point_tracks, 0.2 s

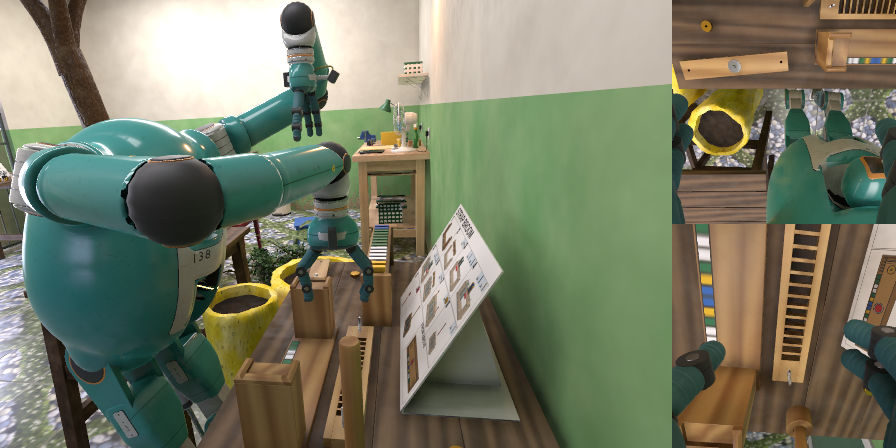R 1 124 715, 6 96 28, 100 -5 -2, 83, tips 0 -51 146, 12 49 147, -12 49 147. L -68 -212 907, 6 96 27, -20 28 -94, 126, tips 0 75 145, 12 -74 147, -12 -74 147. Base. Camera 504, -6 -96 -28
0: (331.7, 228.4, 0.682)
1: (307.3, 292.8, 0.716)
2: (364.0, 289.9, 0.714)
3: (0.000, -0.051, 0.146)
4: (0.012, 0.049, 0.147)
5: (-0.012, 0.049, 0.147)
10: (301.1, 76.1, 0.874)
11: (296.2, 133.3, 0.839)
12: (313.4, 129.4, 0.976)
13: (0.000, 0.075, 0.145)
14: (0.012, -0.074, 0.147)
15: (-0.012, -0.074, 0.147)
base: (0.000, 0.000, 0.000)

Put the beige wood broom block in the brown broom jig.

0: (335.5, 236.8, 0.687)
1: (311.6, 298.5, 0.728)
2: (367.6, 299.3, 0.712)
3: (0.000, -0.052, 0.146)
4: (0.012, 0.050, 0.147)
5: (-0.012, 0.050, 0.147)
10: (301.1, 76.1, 0.874)
11: (296.1, 133.3, 0.839)
12: (313.4, 129.4, 0.976)
